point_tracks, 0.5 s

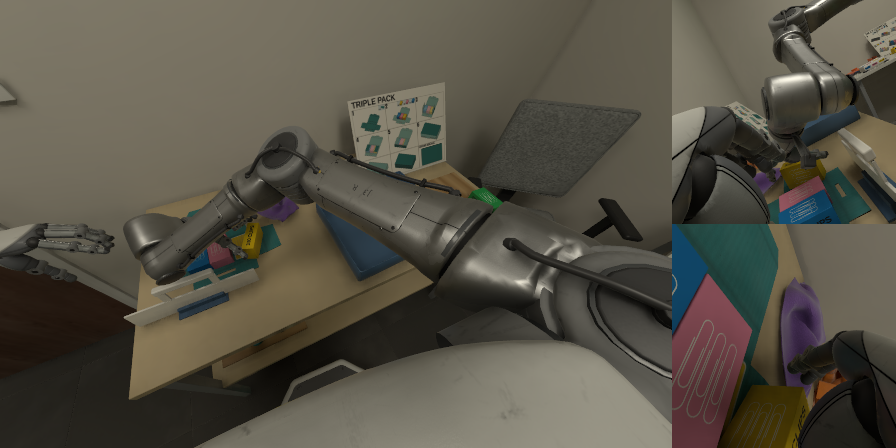R -262 39 660, 66 45 60, -6 -77 64, 104, tips 8 -16 131, 26 125 129, 6 128 133, -11 47 60. L -548 87 488, 51 49 71, -77 62 13, 104, tips 9 10 133, 25 -112 135, 6 -112 136, -11 -113 131. Base. Camera 588, 0 -63 -78
0: (205.1, 217.5, 0.588)
1: (242.0, 254.2, 0.621)
2: (250.1, 220.3, 0.700)
3: (0.008, -0.016, 0.131)
4: (0.026, 0.125, 0.129)
5: (0.006, 0.128, 0.133)
6: (-0.011, 0.047, 0.060)
10: (-2.9, 238.5, 0.404)
11: (66.2, 279.5, 0.496)
12: (102.0, 245.6, 0.481)
13: (0.009, 0.010, 0.133)
14: (0.025, -0.112, 0.135)
15: (0.006, -0.112, 0.136)
16: (-0.011, -0.113, 0.131)
base: (0.000, 0.000, 0.000)

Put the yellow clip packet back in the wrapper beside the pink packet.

0: (206.8, 219.4, 0.593)
1: (244.1, 255.0, 0.625)
2: (251.8, 221.3, 0.702)
3: (0.009, -0.007, 0.134)
4: (0.025, 0.107, 0.135)
5: (0.006, 0.109, 0.135)
6: (-0.011, 0.044, 0.071)
10: (-2.8, 238.5, 0.404)
11: (66.4, 279.4, 0.496)
12: (102.1, 245.5, 0.480)
15: (0.006, -0.112, 0.135)
